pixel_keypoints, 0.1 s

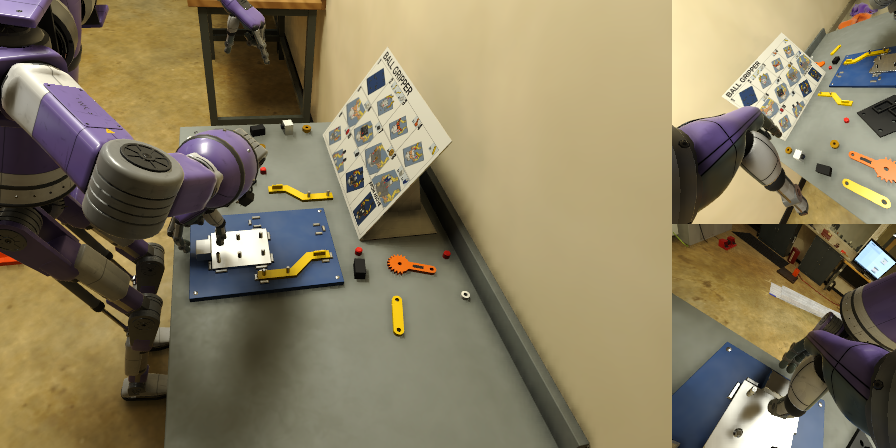R -271 37 907, -2 72 70, -98 12 -16, 50, tips 15 14 125, 23 79 126, 7 80 125, -10 40 66. L -226 -434 1141, -10 71 70, -93 -32 19, 68, tips 15 11 123, 15 -101 125, 6 -44 74, -10 -40 66. Base. Camera 1575, 10 -71 -70

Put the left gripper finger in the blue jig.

R357455475384525471352524481t500500499i500500500r500500499 L420186495408255491435262500t500488501i500514495m500500500r500500500 B500500500
